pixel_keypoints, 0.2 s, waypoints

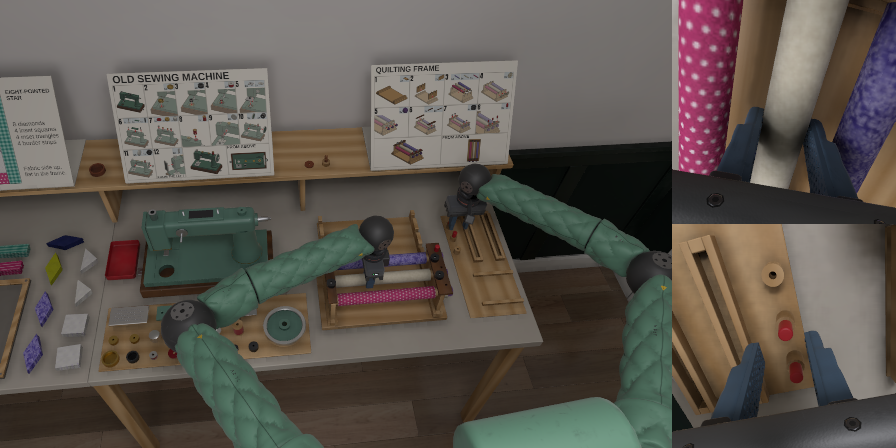R 378 4 1685, -4 61 79, -99 6 -10, 34. L 92 152 1533, -5 62 78, -11 -78 61, 33. Base. Camera 1391, 4 -62 -78

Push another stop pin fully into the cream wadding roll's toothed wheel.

R628468507629503507610506507 L536546497530568498533589503 B500500500
